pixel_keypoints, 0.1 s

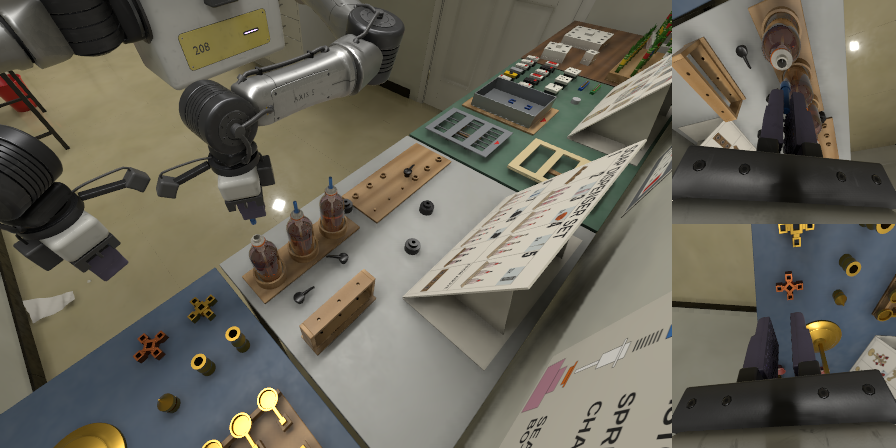R -336 56 447, 3 63 78, 85 39 -35, 16. L -141 -27 521, 3 62 78, -23 -76 61, 6. Base. Camera 608, -3 -63 -78

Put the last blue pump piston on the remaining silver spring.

R208474502265548501279563501 L394405518414481511415493517
